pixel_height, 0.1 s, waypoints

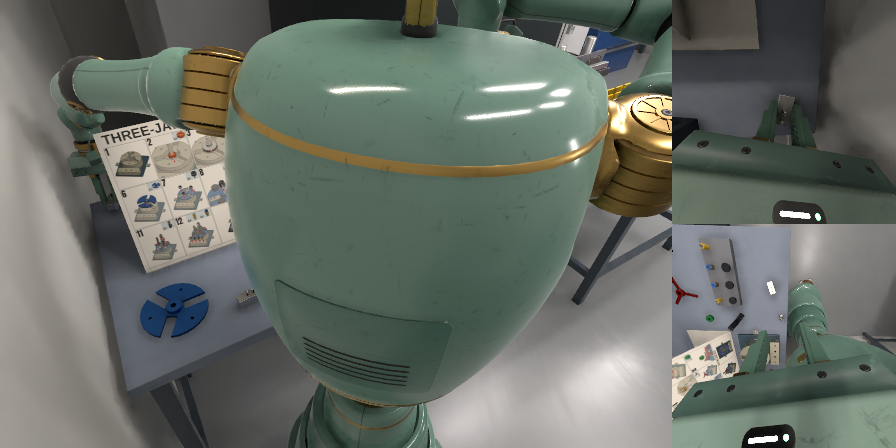R 220 363 684, 1 100 0, 69 -1 -72, 43. L -563 649 825, 4 98 -20, -97 -1 -26, 19. Base. Camera 685, 0 67 75, 100 0 0

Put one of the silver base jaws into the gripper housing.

R458119322501500501500 L106188062500500500481 B500500500
